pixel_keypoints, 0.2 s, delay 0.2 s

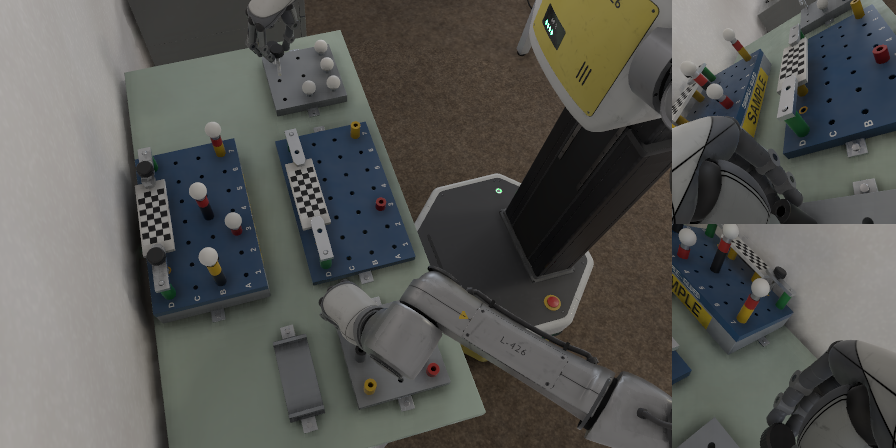R -122 -356 1099, 0 46 89, -85 47 -24, 23, tips 15 29 134, 26 67 136, 7 69 135, -11 44 66. L 26 162 910, 0 46 89, 65 68 -35, 15, tips 16 -34 135, 26 -64 136, 6 -66 136, -11 -44 71. Base. Camera 946, 0 -46 -89

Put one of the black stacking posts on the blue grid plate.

R439195427452265434439274436t501506499i499495499m500498499r500501499 L516606502518649505511635499t501491498i500506499m500502500r500500497 B500500500
